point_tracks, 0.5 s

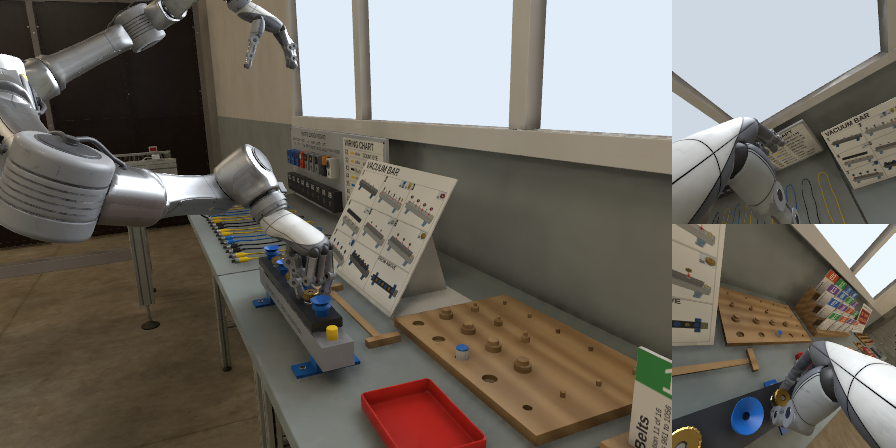R -43 117 867, 3 97 24, 87 9 -48, 12, tips 15 31 134, 16 70 135, 7 49 67, -11 46 60. L -163 -405 1278, 4 97 24, -84 17 -51, 104, tips 9 10 133, 25 -112 135, 6 -113 135, -11 -113 131. Camera 415, -5 -97 -24
0: (306.5, 223.5, 0.838)
1: (301.9, 290.0, 0.875)
2: (317.8, 293.0, 0.860)
3: (0.015, 0.031, 0.134)
4: (0.016, 0.070, 0.135)
5: (0.007, 0.049, 0.067)
6: (-0.011, 0.046, 0.060)
10: (266.7, 11.1, 1.249)
11: (247.6, 62.2, 1.246)
12: (292.1, 62.0, 1.310)
13: (0.009, 0.010, 0.133)
14: (0.025, -0.112, 0.135)
15: (0.006, -0.113, 0.135)
16: (-0.011, -0.113, 0.131)

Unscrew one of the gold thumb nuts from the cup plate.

0: (305.8, 223.2, 0.838)
1: (303.5, 291.4, 0.867)
2: (315.2, 290.8, 0.868)
3: (0.016, 0.041, 0.132)
4: (0.017, 0.062, 0.133)
5: (0.007, 0.048, 0.068)
10: (266.6, 10.9, 1.249)
11: (247.4, 62.1, 1.246)
12: (292.0, 61.9, 1.310)
